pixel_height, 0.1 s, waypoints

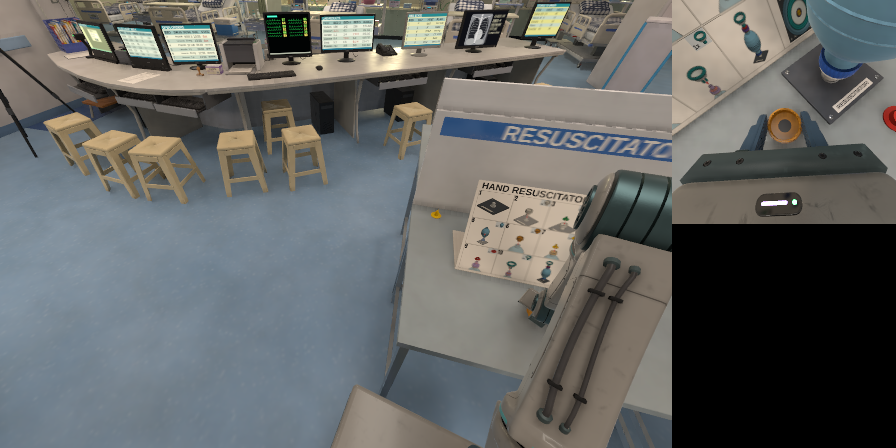R 578 694 370, 49 76 41, 63 1 -77, 47. Base. Camera 735, 0 69 72, 100 0 0

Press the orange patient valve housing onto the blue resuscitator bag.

R544305062500500500487 B500500500
